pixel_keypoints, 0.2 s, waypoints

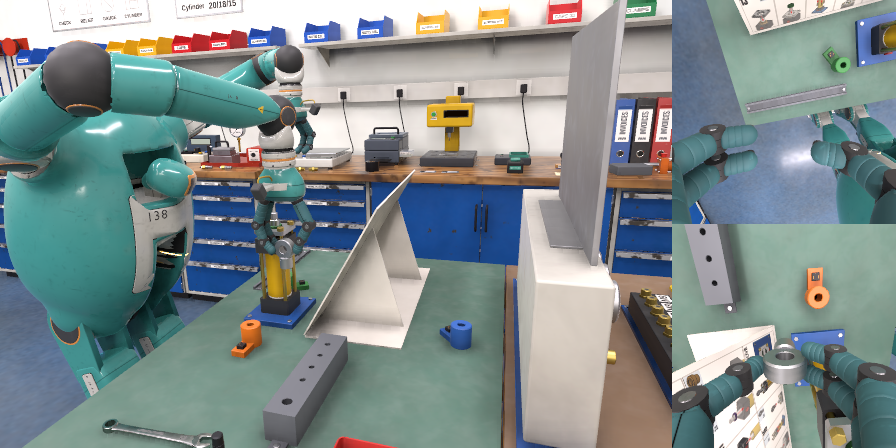R -94 40 882, 4 96 26, -93 -6 37, 30, tips 0 -24 145, 12 23 146, -12 23 146. L -108 -177 1233, 4 96 27, -56 24 -79, 41, tips 0 30 129, 12 -28 130, -12 -28 130. Base. Camera 457, -4 -96 -26

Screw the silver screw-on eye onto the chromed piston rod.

R441395515454489522436489507t500512496i500490497m500489497 L455326500449399497466395502t500500500i500500500m500500500
